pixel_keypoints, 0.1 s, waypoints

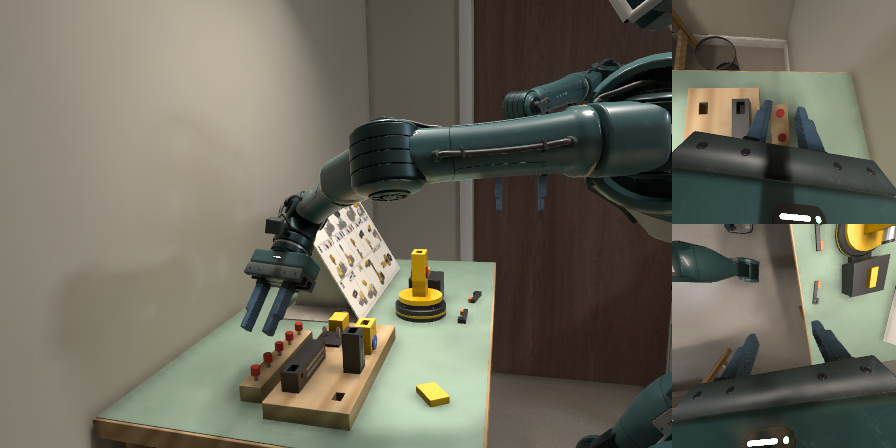R 398 -42 1113, 5 98 19, -95 -1 31, 74. L -119 156 794, -33 84 -43, -85 -6 53, 33. Base. Camera 1164, -5 -98 -18

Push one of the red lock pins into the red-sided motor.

R682386500704470500659470500 L448562497405657495431667494 B500500500
